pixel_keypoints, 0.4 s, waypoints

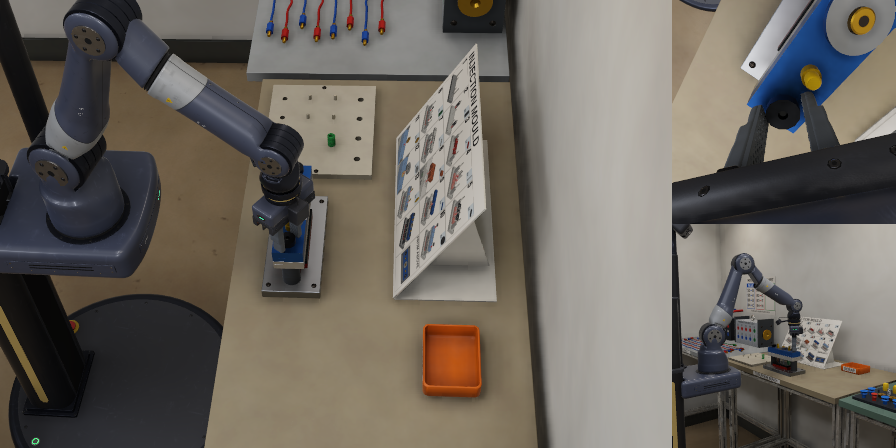R -87 24 1787, 3 64 76, 64 -60 48, 34. Base. Camera 1523, -4 -64 -77

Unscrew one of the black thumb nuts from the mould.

R446452500436518508466518492
